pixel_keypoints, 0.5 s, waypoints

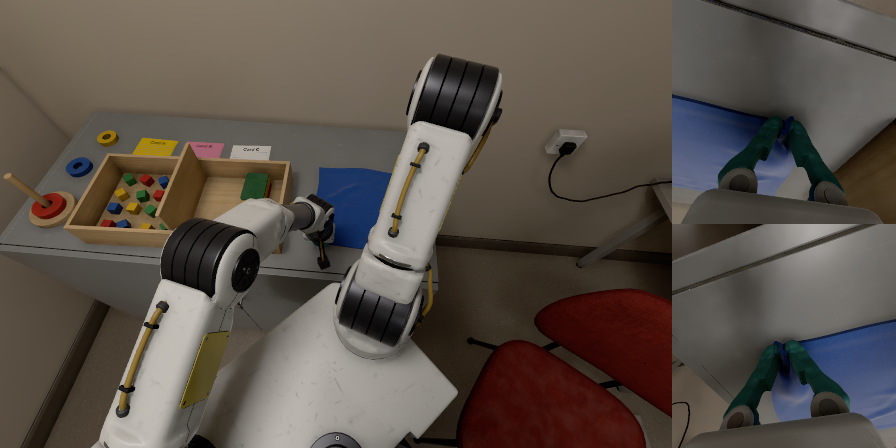R 150 63 827, 0 46 89, -99 -9 5, 4. L -39 46 837, 2 36 93, -99 -9 6, 4. Camera 756, 0 -52 -86

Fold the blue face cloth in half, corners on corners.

R571455398565495412558493412 L479457393480489408487490408
